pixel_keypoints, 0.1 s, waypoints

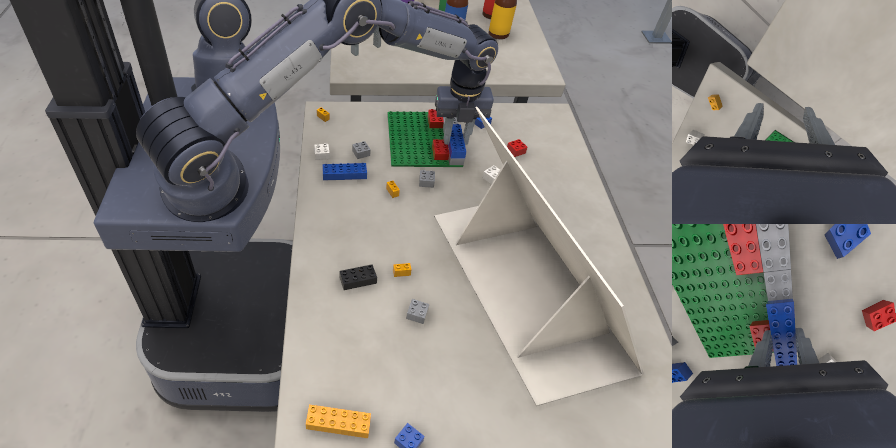R 267 -191 1251, 0 66 75, 100 2 -2, 30. L 73 -431 1361, 1 67 74, 84 -41 36, 55. Base. Camera 851, 0 -67 -75

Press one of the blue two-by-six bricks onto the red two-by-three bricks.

R628305503613372502623372503 L531162500 B500501500
